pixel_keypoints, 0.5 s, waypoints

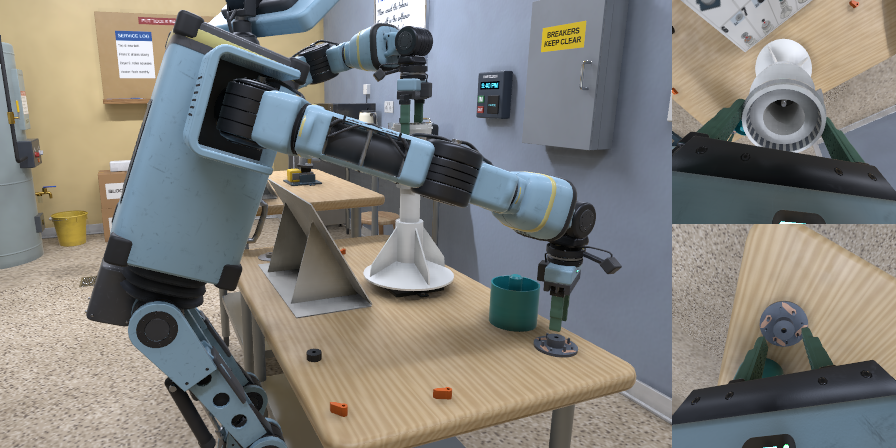R 443 190 1027, 1 97 24, -56 20 -80, 48. L 190 -238 1296, 1 97 24, 41 -22 88, 103. Base. Camera 494, -1 -97 -24

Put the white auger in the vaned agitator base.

R726555500 L575305507580375504568381511
